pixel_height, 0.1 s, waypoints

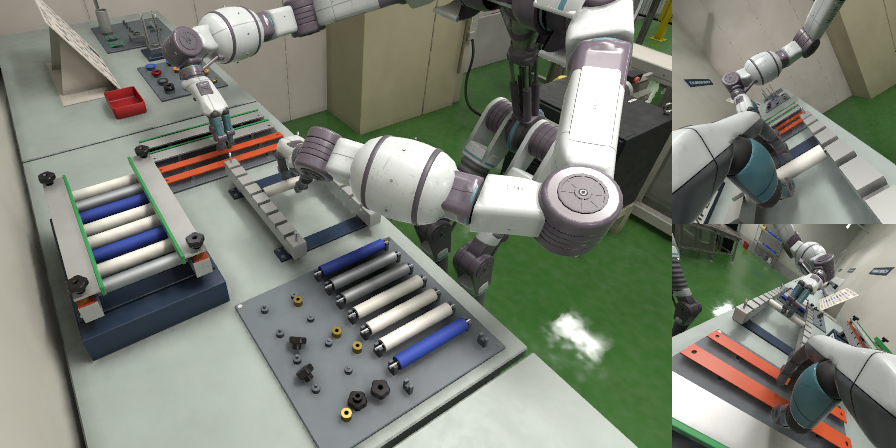R -316 670 1125, 1 100 -4, 53 -4 -85, 32, tips 22 32 153, 33 84 154, 9 85 154. L -98 657 920, -14 95 27, 50 30 -81, 23, tips 21 -36 152, 33 -80 155, 9 -80 154. Base. Camera 723, 0 66 76, 100 0 0

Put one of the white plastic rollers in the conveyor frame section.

R219138054500500500501t500500500i500500500m500500500 L293174080500500500499t500500500m500500500 B500500500
